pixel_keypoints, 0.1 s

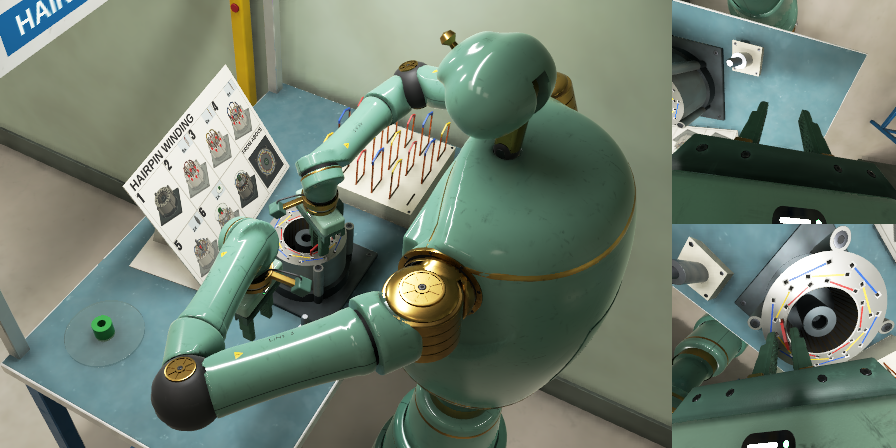R -33 43 1562, -2 66 75, -52 -65 56, 18. L -135 169 1341, -1 67 74, -49 65 -59, 44. Base. Camera 1334, 2 -67 -74

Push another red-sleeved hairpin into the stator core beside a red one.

R483461494 L416581500 B500500500
